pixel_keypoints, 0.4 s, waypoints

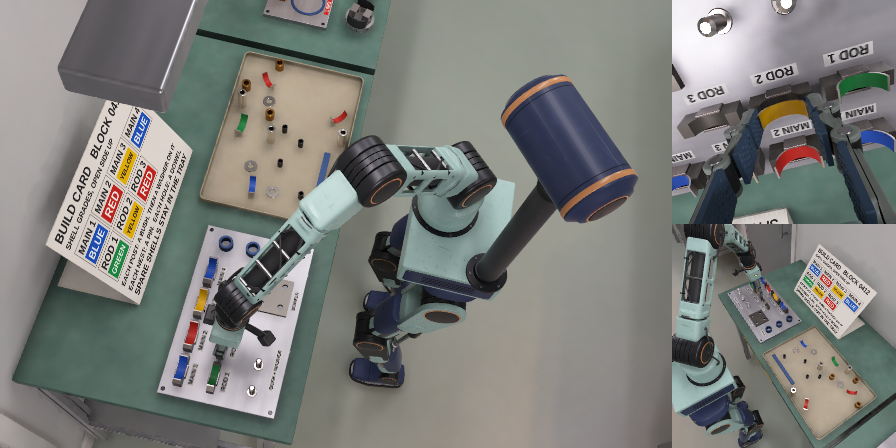R -243 247 1590, -23 39 89, -21 88 -43, 45. Base. Camera 1641, 10 -42 -90

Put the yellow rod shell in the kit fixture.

R393647502390651501384688503 B500500500
